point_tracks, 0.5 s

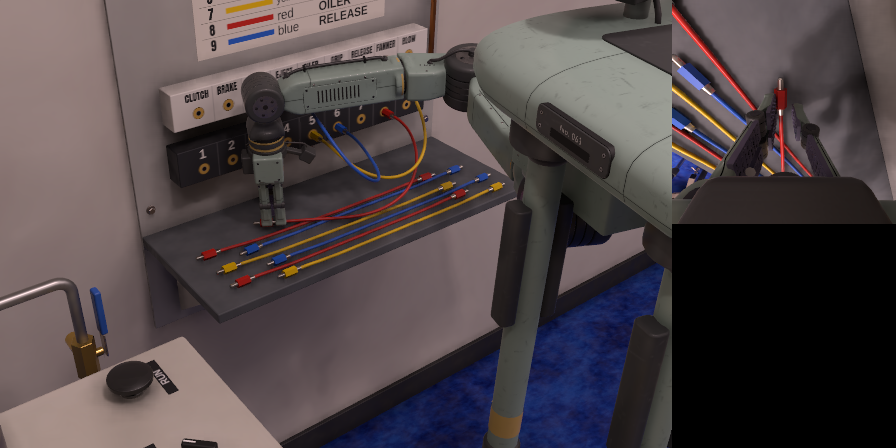R -118 -22 1568, 3 79 61, -7 -61 79, 19. Base. Camera 1637, -1 -85 -53
0: (267.3, 158.0, 1.494)
1: (272.5, 217.5, 1.552)
2: (272.2, 205.1, 1.583)
base: (0.000, 0.000, 0.000)

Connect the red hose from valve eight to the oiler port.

0: (269.9, 160.4, 1.505)
1: (272.9, 220.2, 1.561)
2: (272.7, 208.2, 1.592)
